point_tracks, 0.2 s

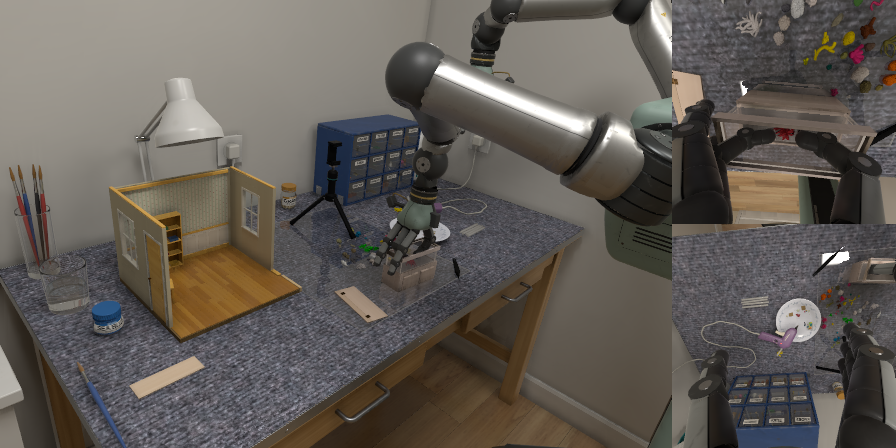R 353 -266 1241, -8 91 41, -71 23 -66, 126, tips 0 -75 145, 23 74 147, 0 74 147, -23 74 147. L 173 83 1101, -13 92 36, 78 -13 61, 20, tips 0 21 129, 23 -83 143, 0 -16 131, -23 -82 143. Camera 573, 8 -91 -41
0: (478.2, 75.0, 1.192)
1: (483.0, 119.7, 1.289)
2: (453.8, 124.9, 1.193)
3: (0.000, -0.075, 0.145)
4: (0.023, 0.074, 0.147)
5: (0.000, 0.074, 0.147)
6: (-0.023, 0.074, 0.147)
10: (419.0, 210.5, 1.058)
11: (414.7, 256.8, 1.114)
12: (403.0, 259.8, 1.089)
13: (0.000, 0.021, 0.129)
14: (0.023, -0.083, 0.143)
15: (0.000, -0.016, 0.131)
16: (-0.023, -0.082, 0.143)

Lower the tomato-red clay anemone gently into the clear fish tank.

10: (419.2, 209.9, 1.057)
11: (415.6, 256.2, 1.114)
12: (402.6, 259.5, 1.087)
13: (0.000, 0.022, 0.129)
14: (0.023, -0.092, 0.137)
15: (0.000, -0.020, 0.131)
16: (-0.023, -0.091, 0.138)
